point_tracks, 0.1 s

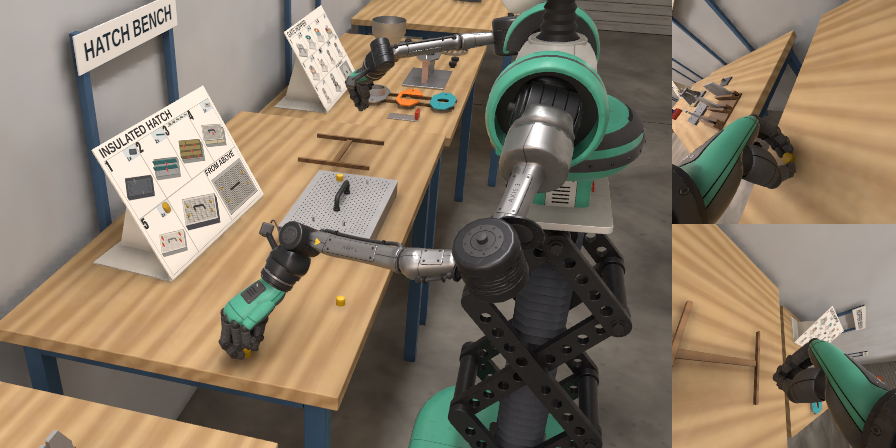R 76 -323 2035, 22 67 71, -68 -42 60, 0, tips 15 48 122, 24 51 126, 5 46 123, -10 43 56, -22 42 51. L -157 214 1300, -1 87 48, 87 -23 44, 13, tips 15 -32 125, 24 -60 126, 6 -60 126, -10 -40 66, -21 -39 59. Base. Camera 831, 1 -88 -48
0: (353.9, 68.8, 1.950)
1: (365.3, 105.9, 2.029)
2: (360.1, 103.6, 2.041)
3: (0.015, 0.048, 0.122)
4: (0.024, 0.051, 0.126)
5: (0.005, 0.046, 0.123)
6: (-0.010, 0.043, 0.056)
7: (-0.022, 0.042, 0.051)
10: (241.5, 288.4, 1.242)
11: (253.5, 342.8, 1.307)
12: (235.8, 348.6, 1.292)
13: (0.015, -0.032, 0.125)
14: (0.024, -0.060, 0.126)
15: (0.006, -0.060, 0.126)
16: (-0.010, -0.040, 0.066)
17: (-0.021, -0.039, 0.059)
base: (0.000, 0.000, 0.000)

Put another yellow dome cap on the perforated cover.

0: (353.8, 68.8, 1.950)
1: (365.3, 106.0, 2.029)
2: (360.1, 103.6, 2.041)
3: (0.018, 0.072, 0.109)
4: (0.019, 0.035, 0.118)
5: (0.005, 0.036, 0.117)
7: (-0.021, 0.042, 0.052)
10: (241.6, 288.7, 1.242)
11: (252.5, 343.5, 1.307)
12: (237.1, 348.6, 1.294)
13: (0.016, -0.037, 0.122)
14: (0.023, -0.058, 0.124)
15: (0.006, -0.060, 0.124)
16: (-0.010, -0.040, 0.064)
